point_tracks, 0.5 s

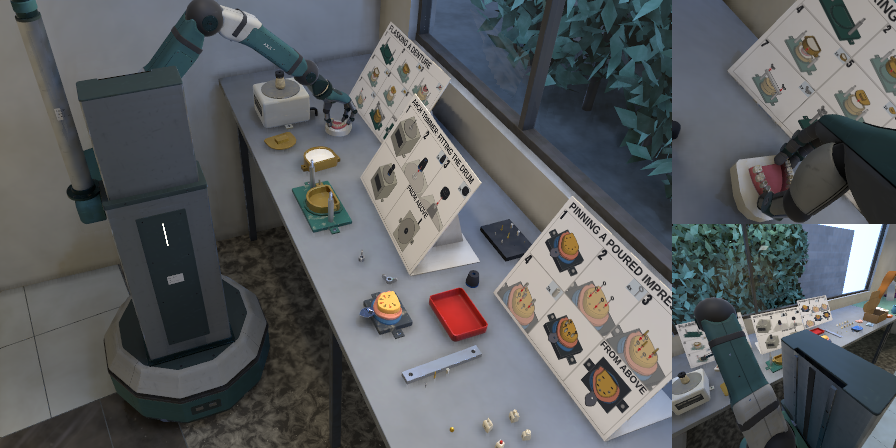R 7 -335 2064, 0 75 66, 90 -28 33, 41, tips 16 19 124, 22 70 125, 3 79 126. Base. Camera 1940, 0 -75 -66
0: (337.2, 87.3, 1.985)
1: (328.6, 122.4, 2.054)
2: (345.4, 118.1, 2.074)
3: (0.016, 0.019, 0.124)
4: (0.022, 0.070, 0.125)
5: (0.003, 0.079, 0.126)
base: (0.000, 0.000, 0.000)

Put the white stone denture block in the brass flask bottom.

0: (337.4, 84.4, 1.979)
1: (330.8, 119.2, 2.050)
2: (343.5, 116.0, 2.065)
3: (0.014, 0.029, 0.122)
4: (0.021, 0.072, 0.125)
5: (0.004, 0.067, 0.123)
